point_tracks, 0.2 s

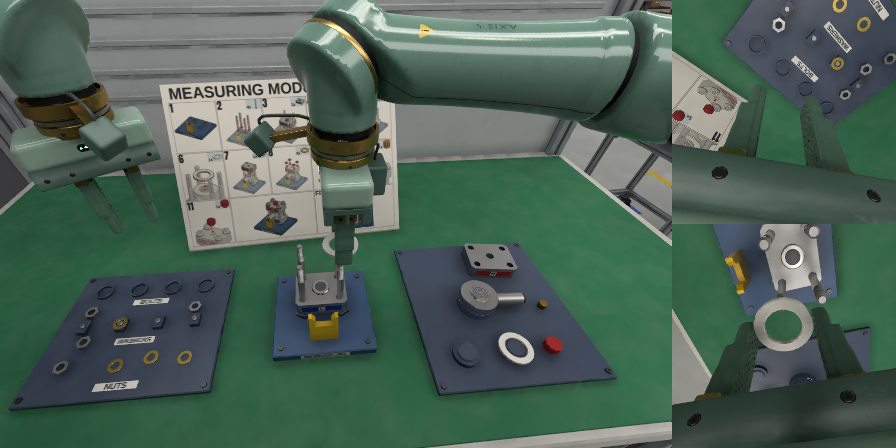R 7 20 393, 0 75 66, -9 -66 75, 45. L -255 -10 388, 0 74 67, -82 39 -43, 30. Base. Camera 434, 0 -75 -67
0: (341.4, 154.1, 0.314)
1: (343.3, 257.6, 0.369)
2: (338.1, 221.8, 0.418)
10: (78.5, 123.5, 0.308)
11: (109.4, 222.6, 0.377)
12: (153.1, 207.7, 0.399)
base: (0.000, 0.000, 0.000)

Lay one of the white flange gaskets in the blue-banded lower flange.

0: (320.8, 152.6, 0.323)
1: (324.9, 251.8, 0.381)
2: (322.2, 219.7, 0.426)
10: (78.5, 123.5, 0.308)
11: (109.5, 222.6, 0.377)
12: (153.1, 207.7, 0.399)
